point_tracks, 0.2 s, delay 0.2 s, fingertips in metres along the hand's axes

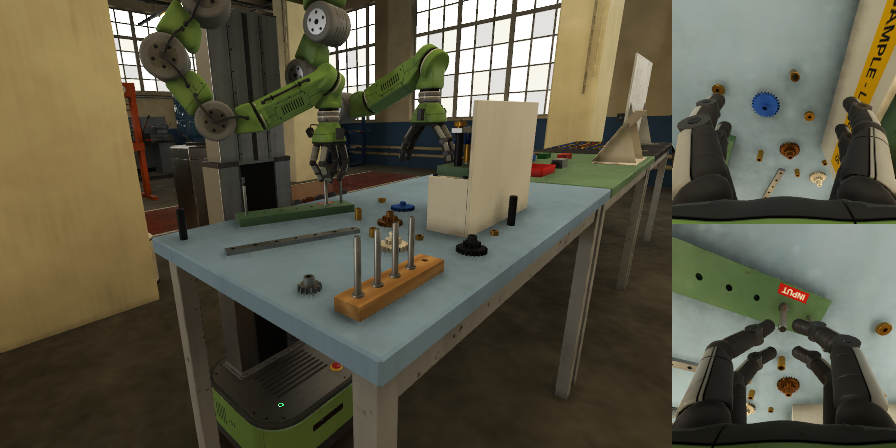R -16 -134 1042, 3 96 26, 70 -21 69, 18, tips 18 -17 146, 18 17 147, -18 17 147, -18 -17 147. L 261 -190 1053, 3 96 27, 71 17 -68, 126, tips 18 74 147, 18 -74 147, -18 -74 147, -18 74 147. Base. Camera 1118, -3 -96 -27
0: (327.9, 132.3, 1.011)
1: (324.4, 176.6, 1.029)
2: (333.9, 175.0, 1.056)
3 thumb: (0.018, -0.017, 0.146)
4 index: (0.018, 0.017, 0.147)
5 middle: (-0.018, 0.017, 0.147)
6 ring: (-0.018, -0.017, 0.147)
10: (427.7, 113.0, 1.021)
11: (449.6, 157.9, 1.004)
12: (404.5, 155.5, 1.103)
13 thumb: (0.018, 0.074, 0.147)
14 index: (0.018, -0.074, 0.147)
15 middle: (-0.018, -0.074, 0.147)
16 ring: (-0.018, 0.074, 0.147)
base: (0.000, 0.000, 0.000)

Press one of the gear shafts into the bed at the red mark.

0: (327.9, 132.5, 1.010)
1: (324.9, 176.8, 1.030)
2: (333.4, 175.3, 1.053)
3 thumb: (0.018, -0.013, 0.146)
4 index: (0.018, 0.012, 0.147)
5 middle: (-0.018, 0.012, 0.147)
6 ring: (-0.018, -0.012, 0.147)
10: (427.7, 113.0, 1.021)
11: (449.5, 158.0, 1.004)
12: (404.4, 155.5, 1.103)
